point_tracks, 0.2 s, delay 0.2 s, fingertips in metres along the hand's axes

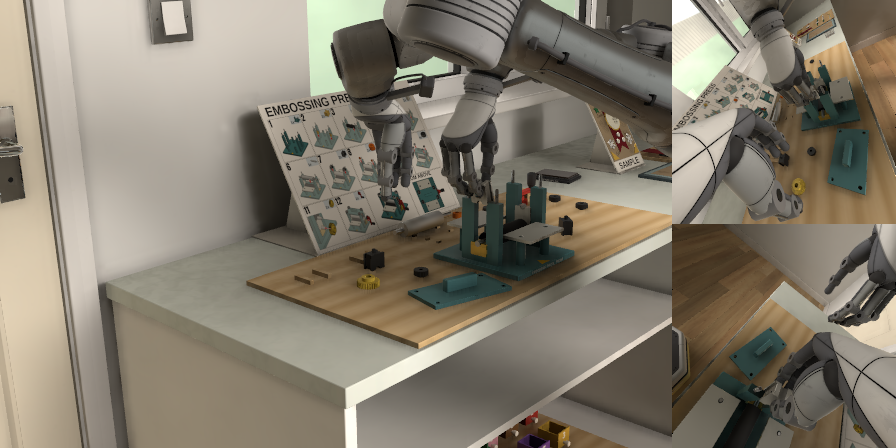R 237 -65 1448, 22 86 46, -70 46 -54, 14, tips 16 35 134, 25 65 135, 7 66 135, -11 60 131. L 88 -60 1312, 4 96 29, -27 29 -92, 62, tips 12 -12 134, 25 -90 136, 7 -90 135, -12 -90 131. Base. Camera 1281, -3 -96 -29
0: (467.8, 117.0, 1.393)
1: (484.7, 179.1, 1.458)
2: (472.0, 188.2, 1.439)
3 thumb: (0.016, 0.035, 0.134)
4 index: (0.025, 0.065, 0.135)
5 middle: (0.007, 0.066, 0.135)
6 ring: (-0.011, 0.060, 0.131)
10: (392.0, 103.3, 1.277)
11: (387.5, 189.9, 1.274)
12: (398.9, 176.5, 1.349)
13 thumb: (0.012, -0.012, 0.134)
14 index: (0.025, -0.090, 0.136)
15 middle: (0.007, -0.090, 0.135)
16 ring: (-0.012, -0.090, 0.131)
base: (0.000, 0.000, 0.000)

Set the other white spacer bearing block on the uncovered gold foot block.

0: (477.1, 116.7, 1.410)
1: (483.7, 184.9, 1.460)
2: (476.6, 188.6, 1.447)
3 thumb: (0.015, 0.048, 0.130)
4 index: (0.024, 0.057, 0.133)
5 middle: (0.006, 0.062, 0.134)
10: (392.2, 103.2, 1.277)
11: (387.6, 189.8, 1.275)
12: (399.0, 176.4, 1.350)
